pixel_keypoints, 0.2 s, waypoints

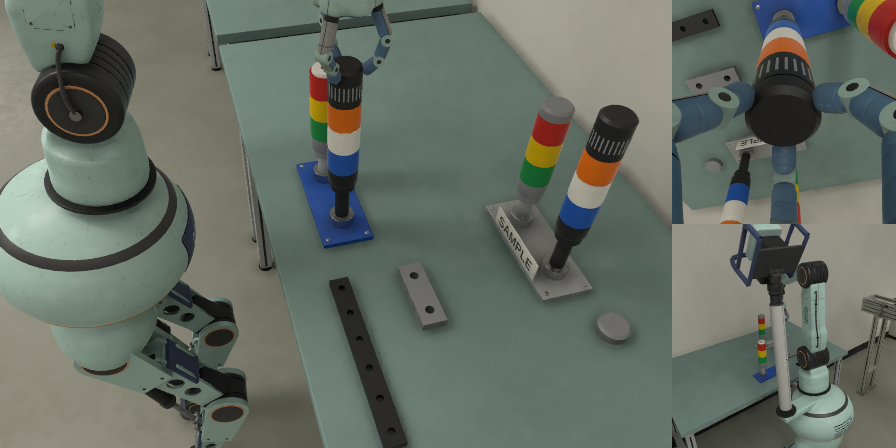R 13 -224 867, -1 69 73, 51 -62 59, 42, tips 0 -29 145, 24 15 145, -26 15 146. Base. Camera 804, 1 -69 -73

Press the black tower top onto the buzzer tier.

R511146505498280506518252503t500499499i500500500m500501500
